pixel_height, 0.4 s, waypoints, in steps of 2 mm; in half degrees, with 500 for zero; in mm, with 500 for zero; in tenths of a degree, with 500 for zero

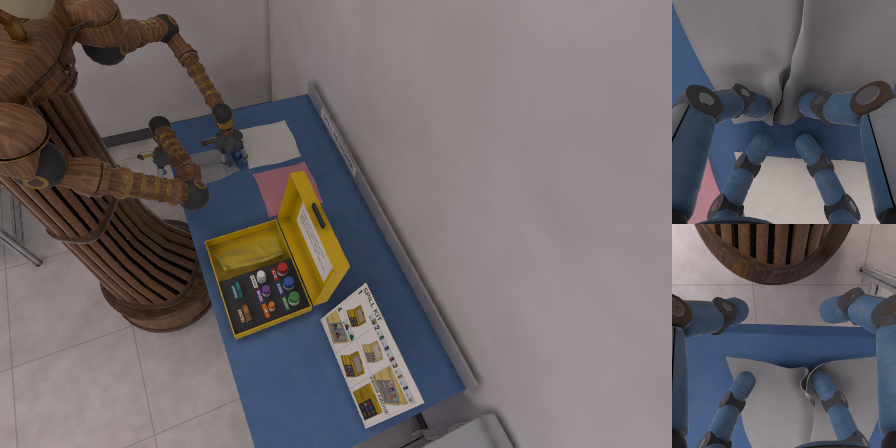R -556 1547 1088, 1 99 -13, 39 12 91, 94, tips 0 -57 179, 57 0 179, 0 57 179, -58 0 179. L -309 1551 1210, 7 100 -4, -92 8 38, 44, tips 0 33 178, 31 0 178, 0 -31 177, -31 0 177. Base. Camera 2392, 10 86 49, 99 -11 0

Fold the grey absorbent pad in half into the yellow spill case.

R175174422500500500491t500505499i493500499m500494499r506500499 L233158420500500500498t500499500i499500500m500501500r501500500 B500500500
